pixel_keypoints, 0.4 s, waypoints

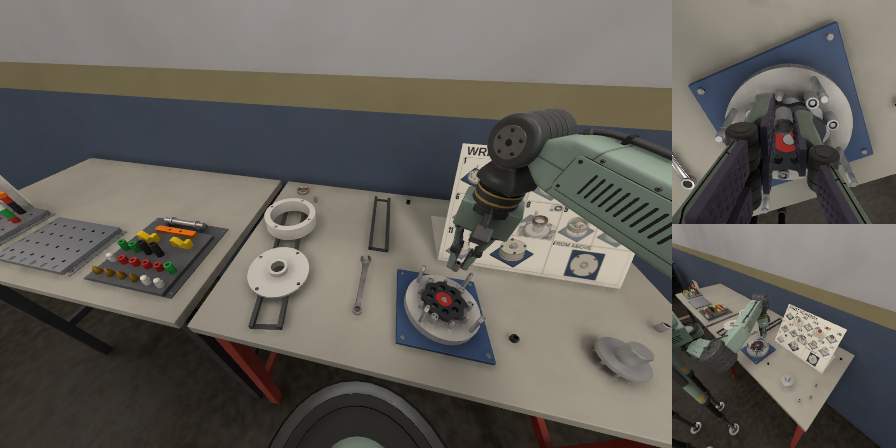R 254 71 461, 1 74 67, 82 38 -43, 12. Base. Head 12 42. Camera 487, 0 -74 -67

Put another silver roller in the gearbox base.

R639503556611561540620568553 B500500500 E501500
